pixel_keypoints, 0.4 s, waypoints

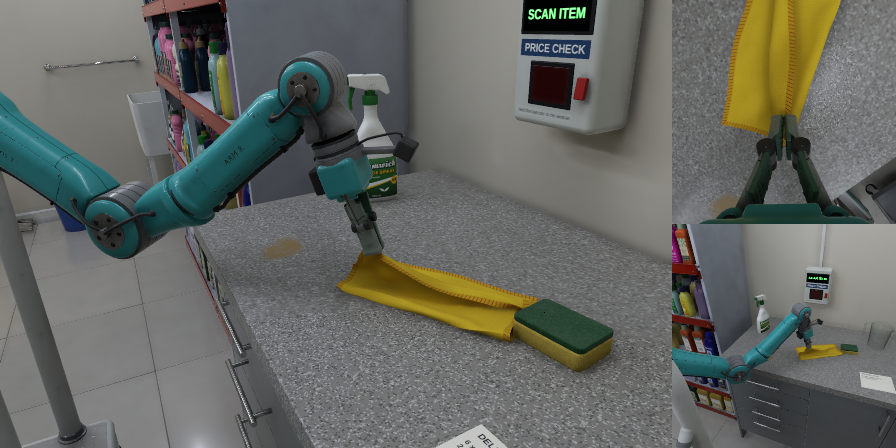R 51 27 740, 35 89 31, -30 42 -86, 2. Camera 1298, -6 -92 -38

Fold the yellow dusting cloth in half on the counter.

R508399523539508520536516526
